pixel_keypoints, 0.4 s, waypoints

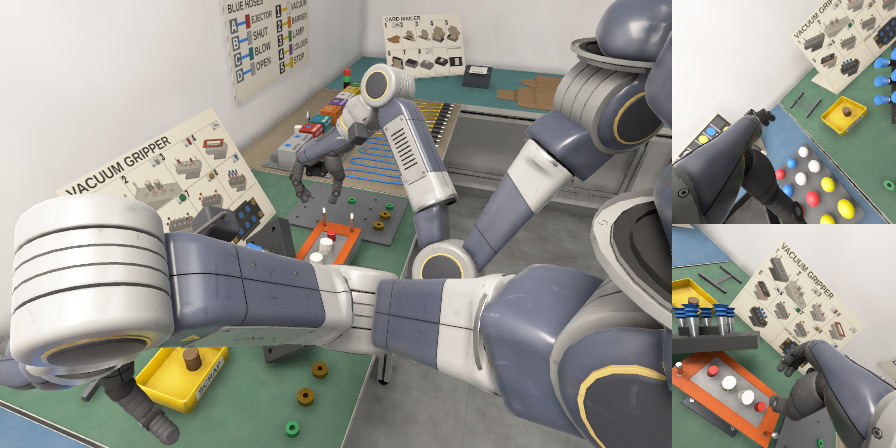R -32 -54 797, -1 82 58, -97 -14 19, 36, tips 15 21 125, 24 73 125, 6 73 126, -10 40 66, -22 39 60. L -206 155 383, 0 82 58, 85 30 -43, 96, tips 15 37 106, 21 -130 107, 4 -131 108, -13 -131 105, -31 -125 83. Base. Camera 1411, 0 -82 -57

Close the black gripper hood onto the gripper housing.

R489427533504513526475503533t500500500i500500500m500500500r500500499l500500499 L225613500t499499501i500501500m500500501r500500500l500501500 B500500500
